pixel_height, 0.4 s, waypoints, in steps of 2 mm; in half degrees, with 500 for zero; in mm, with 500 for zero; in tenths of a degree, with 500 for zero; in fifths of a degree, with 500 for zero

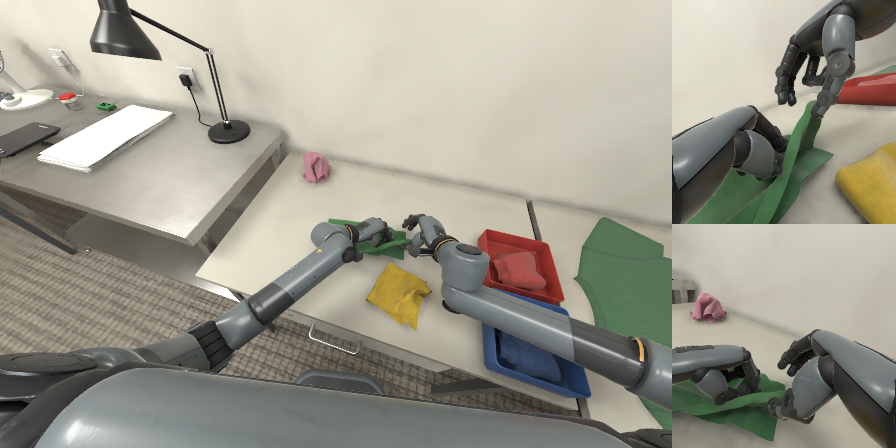R 204 532 376, -32 88 36, 29 -27 92, 43, tips 17 17 123, 26 76 125, 6 76 124, -13 40 67. L 161 602 397, 58 81 -3, -59 40 -70, 0, tips 17 -46 122, 24 -53 125, 6 -47 120, -14 -43 56. Base. Head 6 52. Camera 1419, 0 79 62, 100 0 0

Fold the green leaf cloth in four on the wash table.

R408232449499499500484t499505499i500501500m500500500r500500500 L383246398498500503500t505471483i498520490m500512495r500500500 B500500500 E499500
